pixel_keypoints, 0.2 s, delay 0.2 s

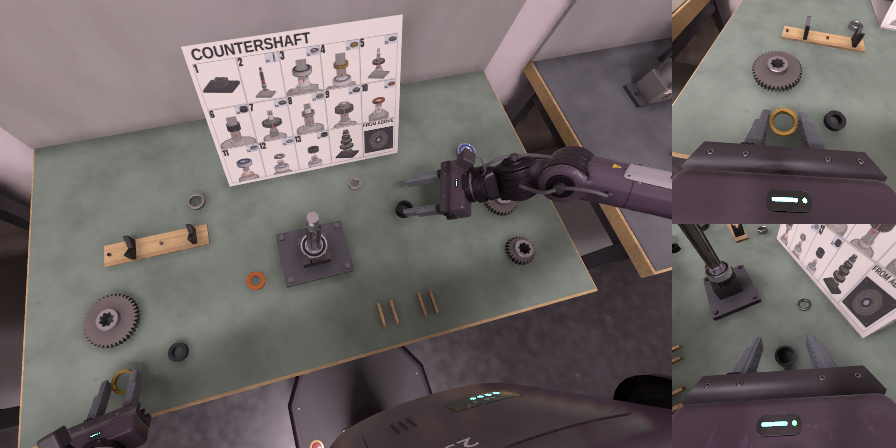R 163 -59 729, -79 12 61, 14 -93 35, 62. L -387 287 603, -30 -45 84, 93 -32 17, 41. Base. Camera 1577, 5 -35 -94

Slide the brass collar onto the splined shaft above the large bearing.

R630443500572487498575431503 L266791461313686468283692477 B500500500
